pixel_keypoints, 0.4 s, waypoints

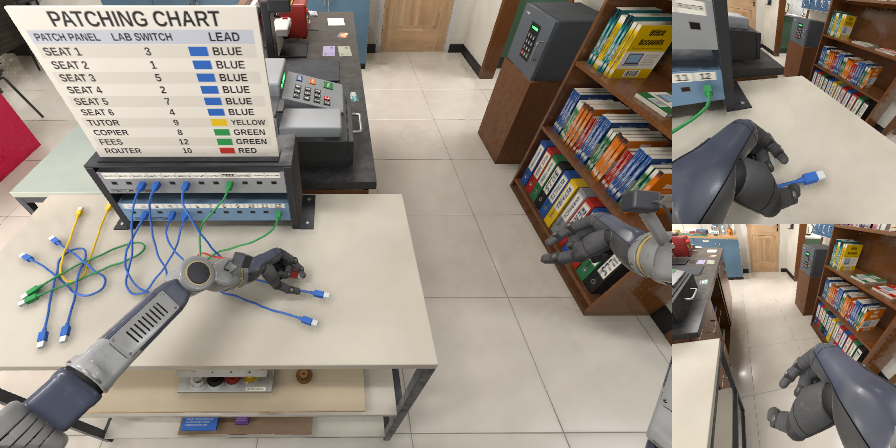R 371 43 555, -45 37 81, 53 -62 58, 15, tips 15 25 124, 15 68 125, 6 43 74, -10 40 66, -22 39 59. L -86 132 738, 69 59 42, -21 72 -66, 16, tips 15 -25 124, 15 -68 125, 6 -43 74, -10 -40 66, -21 -39 60. Base. Head 0 47. Camera 1494, 0 -68 -73

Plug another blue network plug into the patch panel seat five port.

R797497501t500500500i500499500m500500500r500500500l500500500 L432550509470601511474586504t500500500i500500500m500500500r500500500l500500500 B500500500 E499500
